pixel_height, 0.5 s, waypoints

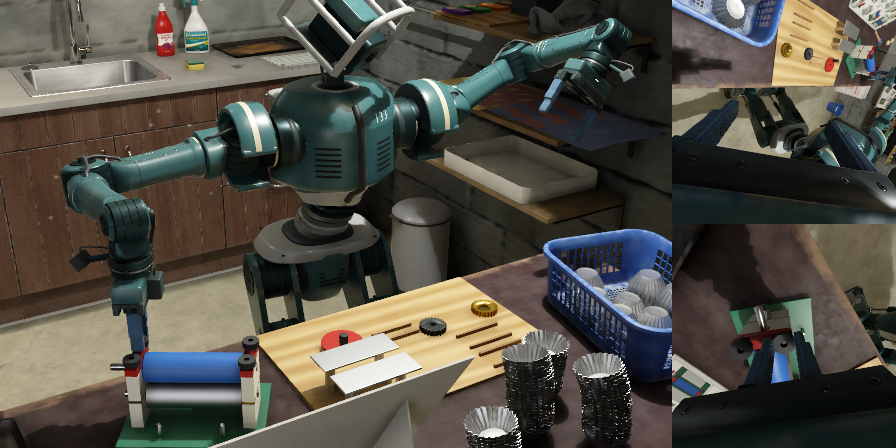R -318 704 1097, 0 100 -1, -5 1 100, 26. L 478 505 1625, -51 79 -35, -72 -61 -32, 110. Base. Camera 851, 0 42 91, 100 0 0

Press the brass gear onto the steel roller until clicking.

R138336146500501500510 L561121346 B500500500
